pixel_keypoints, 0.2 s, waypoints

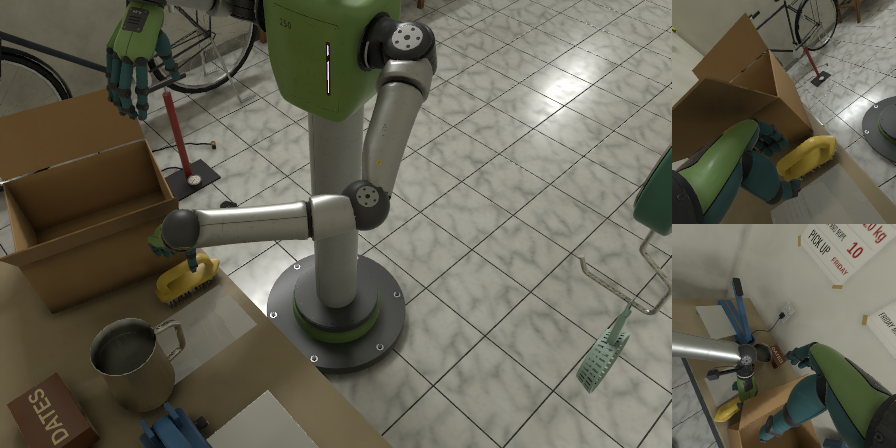R -298 -220 920, 0 66 75, -31 71 -63, 96, tips 15 -12 123, 21 106 124, 4 106 125, -13 107 122, -28 104 102. L -324 71 1185, 0 67 75, 61 59 -53, 50, tips 15 -14 124, 21 -79 126, 4 -79 125, -12 -80 122, -28 -82 109. Camera 1081, 0 -66 -75

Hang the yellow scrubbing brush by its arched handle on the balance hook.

R302202500 L337492500358565499341532502t500501500i500500500m500500500r500501500l500500500
